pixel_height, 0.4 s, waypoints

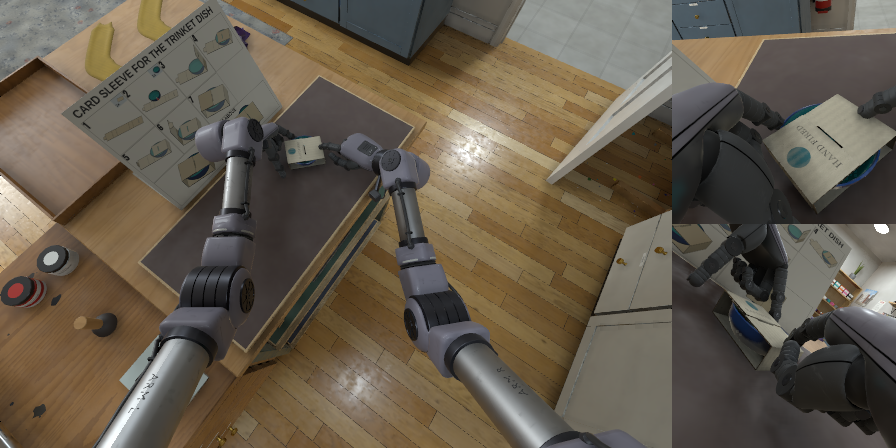R 12 707 458, -37 88 30, -68 -48 55, 0, tips 33 78 94, 27 111 121, 5 40 64, -11 38 59, -27 36 54. L -134 689 467, 41 91 -8, -10 -4 -99, 72, tips 15 13 123, 26 -106 124, 5 -43 74, -11 -40 66, -27 -38 60. Base. Camera 727, 0 93 36, 100 0 0

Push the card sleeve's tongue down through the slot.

R341162016499501499500t500500500i499493502m500500500r500500501l500500500 L288155038500500500499t500500500i500500500m500500499r500500499l500500500 B500500500
